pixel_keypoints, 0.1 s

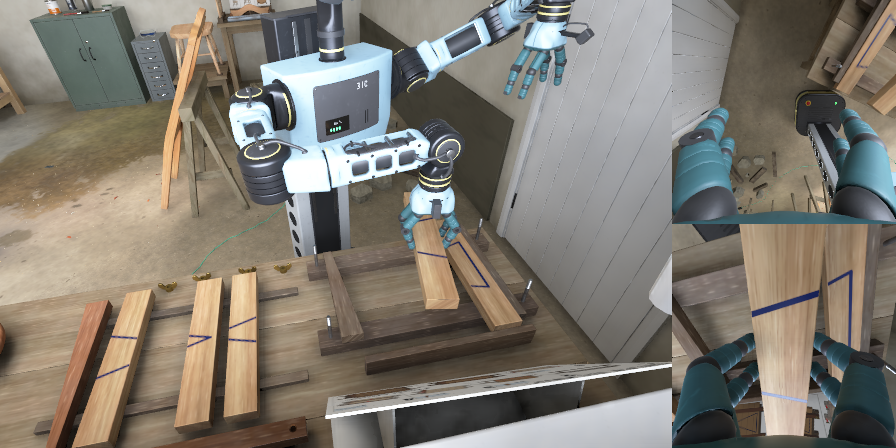R 194 29 787, 5 78 62, 100 -2 -5, 51, tips 19 -33 130, 19 34 131, -19 34 131, -19 -33 131. L 459 -325 856, 6 78 62, -84 38 -40, 112, tips 19 66 131, 19 -66 131, -19 -66 131, -19 66 131. Base. Camera 676, -6 -78 -62

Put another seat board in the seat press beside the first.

R605458521586529513612523524t500527492i500457482m500456482r500543481 L711205500 B500500500
